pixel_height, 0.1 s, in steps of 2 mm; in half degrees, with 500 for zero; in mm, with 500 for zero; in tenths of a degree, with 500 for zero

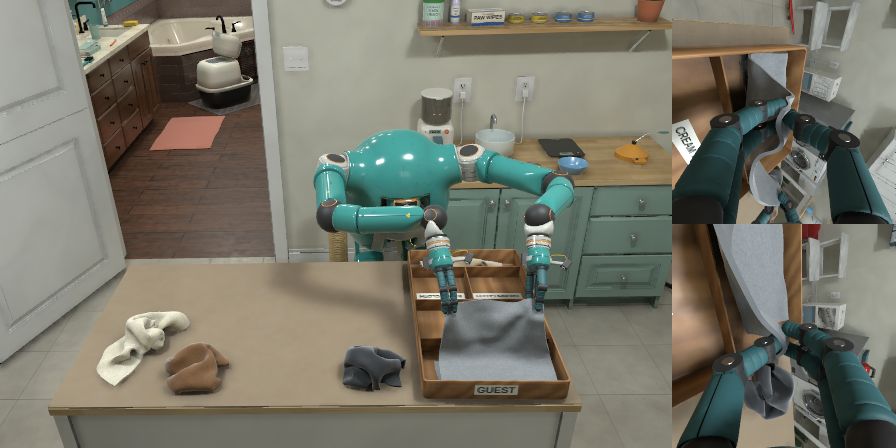R 250 928 1233, 9 67 -74, -3 -74 -67, 0, tips 0 -7 146, 12 6 147, -12 3 146. L 467 928 1227, -14 67 -73, -1 -74 -67, 0, tips 0 6 143, 12 -6 145, -12 -6 145. Base. Camera 1878, -2 48 87, 100 3 0

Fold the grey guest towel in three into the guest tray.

R448306476500500500500t500526484i500480489m500482490 L536305475500500500500t500482490i500515493m500514493 B500500500
